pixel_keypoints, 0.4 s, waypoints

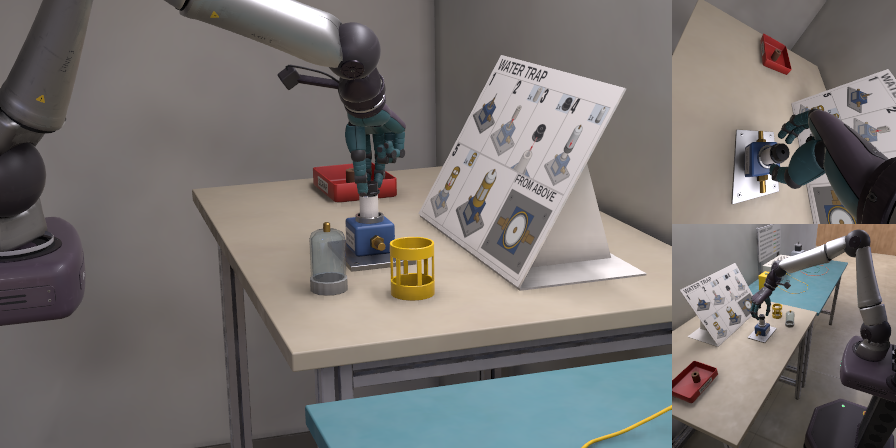R 47 -62 1671, 4 97 25, 27 -25 93, 42, tips 15 18 124, 24 76 125, 6 75 125, -10 40 66, -21 39 60. Base. Camera 494, -3 -96 -26

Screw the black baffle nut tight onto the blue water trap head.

R528317499540441502522431497t500500500i500500500m500500500r500500500l500500500 B500500500
